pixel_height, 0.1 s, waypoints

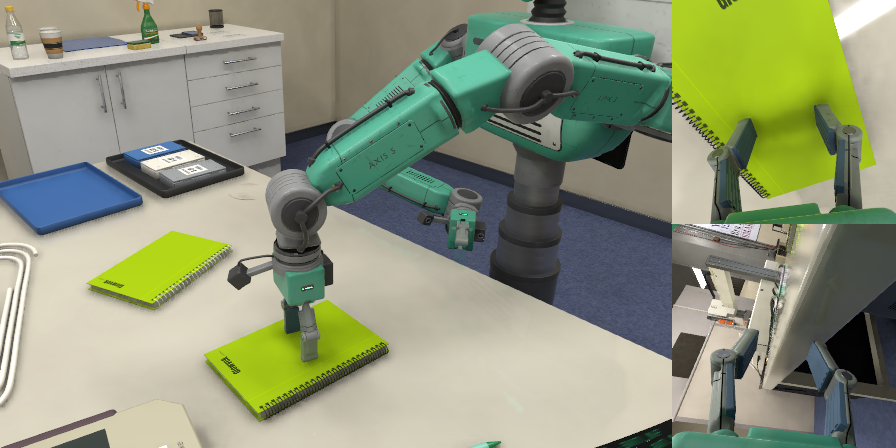R 236 547 974, -21 1 -98, 0 100 1, 51. L -56 522 683, 0 100 0, -40 0 92, 59. Base. Camera 546, 0 44 90, 100 1 0

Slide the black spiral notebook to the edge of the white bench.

R459255000500499500500 L347319020500500499499 B500500500
